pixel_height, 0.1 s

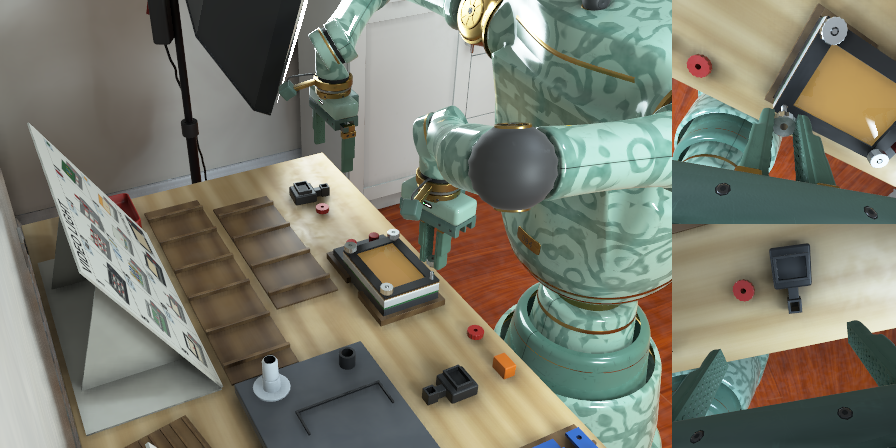R -10 723 1289, -1 100 0, -44 -1 90, 108. L 148 734 973, 0 100 -1, -68 1 74, 18. Base. Camera 825, 0 57 82, 100 1 0

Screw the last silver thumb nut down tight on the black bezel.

R332150103 L432258085500499500492 B500500500
